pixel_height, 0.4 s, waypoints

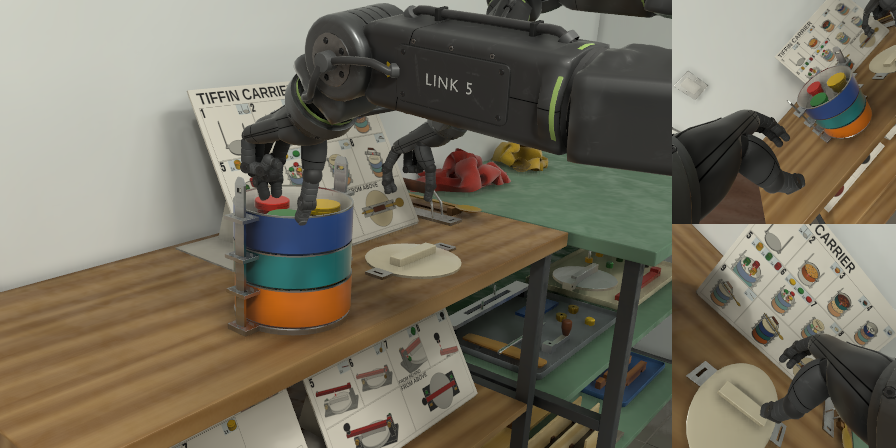R 126 296 1152, 0 100 0, -77 0 63, 57, tips 13 4 104, 20 74 105, 5 74 105, -9 34 55, -18 33 50. L -43 199 718, -11 98 15, 58 19 -79, 46, tips 13 -10 105, 20 -69 105, 6 -69 105, -8 -34 56, -18 -33 50. Base. Camera 414, 1 29 96, 100 -3 0

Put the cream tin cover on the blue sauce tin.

R413231049500503500501t500500500i500500500r500500500l500500500 L284200214501499501500t500500500i500500500l500500500 B500500500
